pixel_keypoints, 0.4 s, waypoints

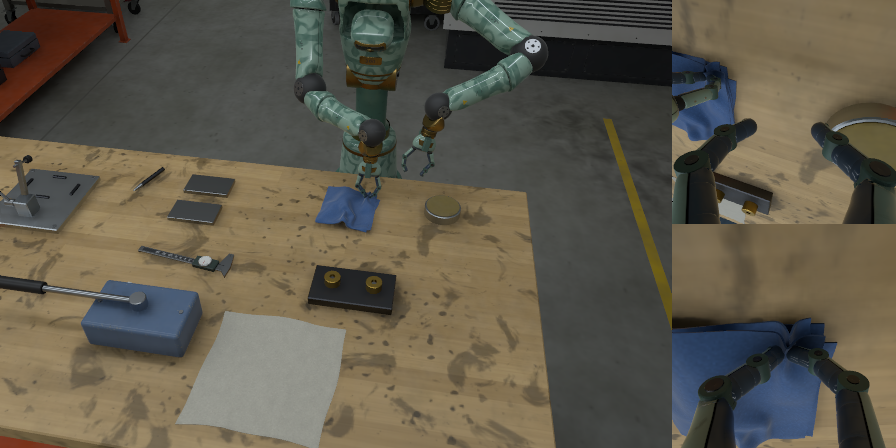R 82 -75 1491, -3 85 52, 99 12 -13, 1, tips 0 -5 95, 0 6 95. L 197 -135 1451, -27 84 48, 96 26 9, 32, tips 0 22 96, 0 -21 97. Camera 1829, 0 -75 -67

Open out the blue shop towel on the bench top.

R532386495527450495531451496t500512494i500483491 L593354500587424500566414500t500501500i500499501
